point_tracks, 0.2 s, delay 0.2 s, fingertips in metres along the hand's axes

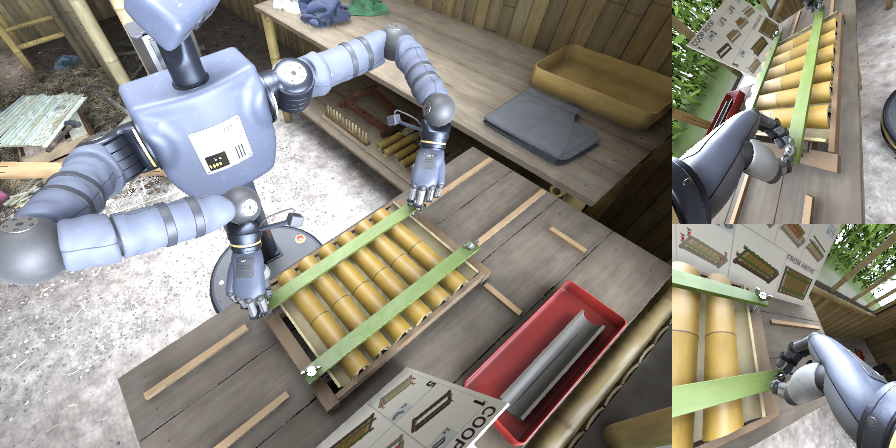R -152 166 750, 7 61 79, -1 79 -61, 19, tips 19 30 124, 23 65 125, 6 63 124, -10 40 66, -21 39 60. L 207 -65 900, 7 61 79, 27 -77 58, 19, tips 12 -31 123, 24 -64 125, 6 -66 125, -10 -40 66, -22 -39 60. Base. Camera 1552, -7 -62 -79
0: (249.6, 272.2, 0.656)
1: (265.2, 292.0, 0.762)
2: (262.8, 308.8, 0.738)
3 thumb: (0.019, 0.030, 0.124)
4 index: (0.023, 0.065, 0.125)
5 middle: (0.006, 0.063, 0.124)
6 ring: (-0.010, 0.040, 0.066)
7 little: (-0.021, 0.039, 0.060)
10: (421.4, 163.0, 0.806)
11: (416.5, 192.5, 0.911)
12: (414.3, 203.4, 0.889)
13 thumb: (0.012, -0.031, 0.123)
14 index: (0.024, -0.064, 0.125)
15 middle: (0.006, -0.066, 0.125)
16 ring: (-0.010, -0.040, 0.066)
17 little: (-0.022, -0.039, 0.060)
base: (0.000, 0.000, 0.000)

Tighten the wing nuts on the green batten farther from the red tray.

0: (244.1, 261.7, 0.622)
1: (260.1, 276.8, 0.739)
2: (259.6, 309.2, 0.694)
3 thumb: (0.019, 0.010, 0.124)
4 index: (0.023, 0.085, 0.125)
5 middle: (0.007, 0.084, 0.125)
10: (424.4, 150.6, 0.776)
11: (417.8, 176.9, 0.894)
12: (418.0, 199.8, 0.847)
13 thumb: (0.015, -0.007, 0.124)
14 index: (0.024, -0.086, 0.125)
15 middle: (0.006, -0.087, 0.125)
16 ring: (-0.009, -0.040, 0.066)
17 little: (-0.021, -0.039, 0.060)
